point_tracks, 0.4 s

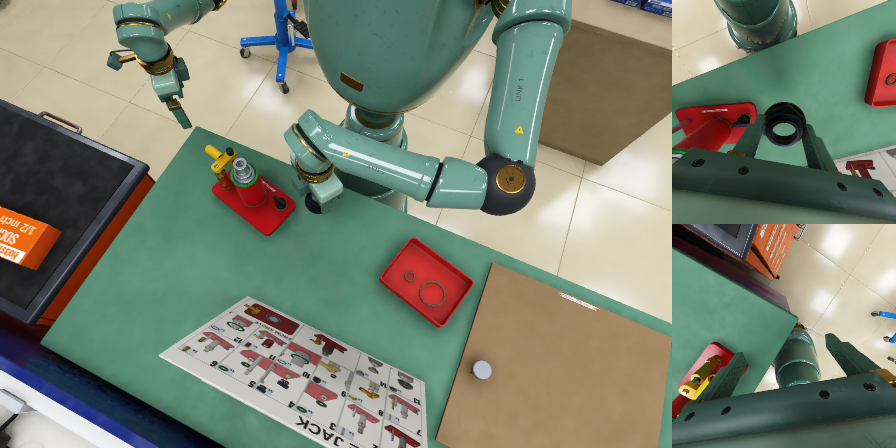R -360 -282 885, -1 37 93, -30 -89 35, 110. L -37 -55 786, -1 37 93, 55 78 -31, 51. Base. Camera 853, 1 -37 -93
0: (159.0, 63.2, 0.773)
1: (185.2, 124.4, 0.862)
2: (176.6, 81.1, 0.907)
10: (314.8, 167.4, 0.674)
11: (326.5, 209.8, 0.775)
12: (308.3, 183.9, 0.796)
base: (0.000, 0.000, 0.000)

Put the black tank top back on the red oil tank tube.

0: (159.0, 63.2, 0.773)
1: (185.2, 124.4, 0.862)
2: (176.6, 81.0, 0.907)
10: (302.6, 155.8, 0.651)
11: (318.5, 196.5, 0.755)
12: (295.2, 178.5, 0.769)
